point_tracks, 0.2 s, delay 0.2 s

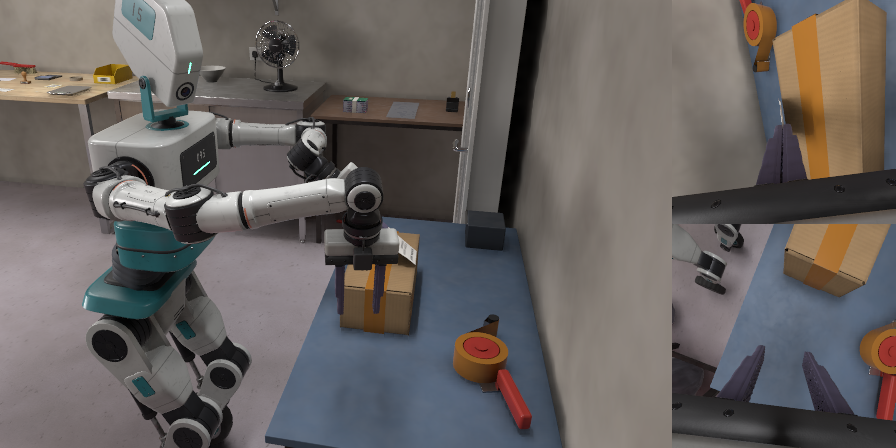R 43 157 1087, -1 82 57, 100 -2 5, 57. L 110 11 1372, 73 67 15, -66 62 43, 0. Base. Camera 773, 1 -91 -42
0: (359.6, 255.1, 1.019)
1: (337.2, 305.0, 1.085)
2: (377.2, 304.1, 1.089)
10: (344.7, 193.9, 1.354)
11: (377.7, 230.1, 1.376)
12: (383.5, 225.0, 1.367)
base: (0.000, 0.000, 0.000)

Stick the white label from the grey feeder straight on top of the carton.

0: (359.6, 255.0, 1.019)
1: (337.2, 304.9, 1.085)
2: (377.2, 304.0, 1.089)
10: (333.2, 208.7, 1.375)
11: (368.0, 242.4, 1.394)
12: (373.3, 237.1, 1.386)
